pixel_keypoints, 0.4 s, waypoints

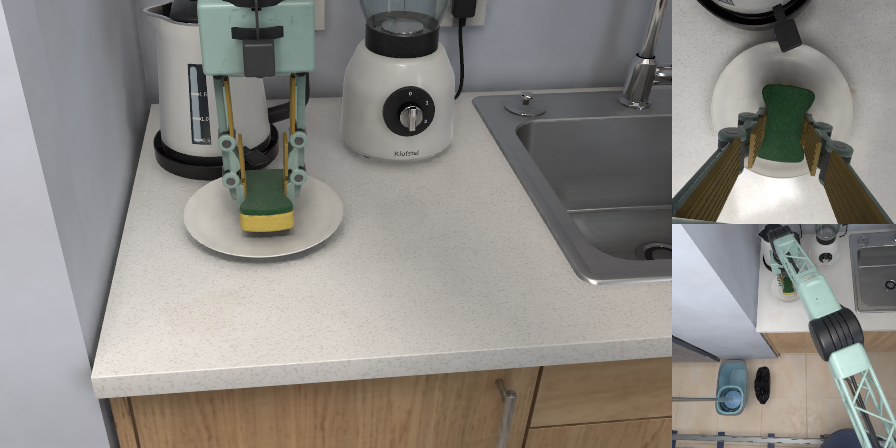R -86 -44 911, -1 83 56, 99 -6 10, 44. Camera 530, 1 -83 -56

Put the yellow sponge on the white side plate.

R424318504405453504453449504
